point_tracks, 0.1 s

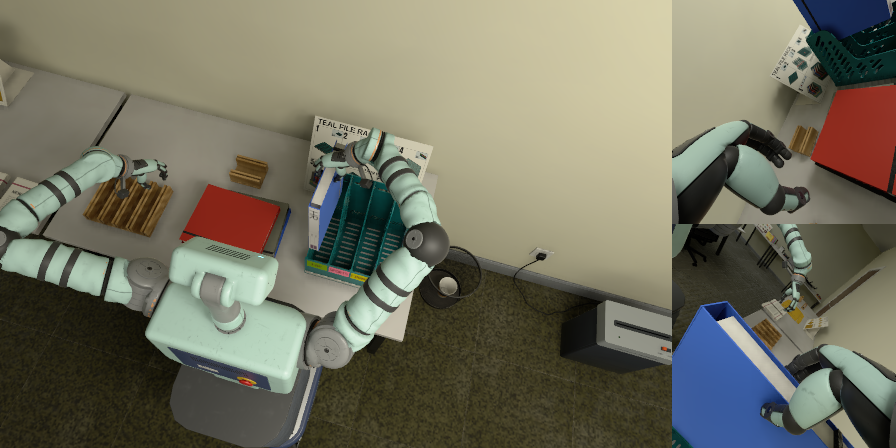R -18 -128 1227, -12 42 90, -95 -30 1, 26, tips 15 22 104, 18 61 105, 3 61 104. L -524 -124 1318, -5 43 90, -72 61 -33, 35, tips 13 -15 104, 17 -63 105, 3 -63 105. Base. Camera 1523, 5 -43 -90
0: (333.6, 150.9, 1.119)
1: (336.5, 178.2, 1.227)
2: (320.4, 173.2, 1.227)
3: (0.015, 0.022, 0.104)
4: (0.018, 0.061, 0.105)
5: (0.003, 0.061, 0.104)
10: (140.8, 157.2, 1.210)
11: (146.7, 186.0, 1.309)
12: (162.8, 174.9, 1.328)
13: (0.013, -0.015, 0.104)
14: (0.017, -0.063, 0.105)
15: (0.003, -0.063, 0.105)
base: (0.000, 0.000, 0.000)

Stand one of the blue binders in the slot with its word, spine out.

0: (334.7, 154.6, 1.144)
1: (334.9, 180.2, 1.252)
2: (324.1, 176.9, 1.253)
3: (0.017, 0.054, 0.089)
4: (0.017, 0.039, 0.098)
5: (0.004, 0.050, 0.101)
10: (140.8, 157.3, 1.210)
11: (146.7, 186.1, 1.309)
12: (162.8, 175.0, 1.327)
15: (0.003, -0.064, 0.105)
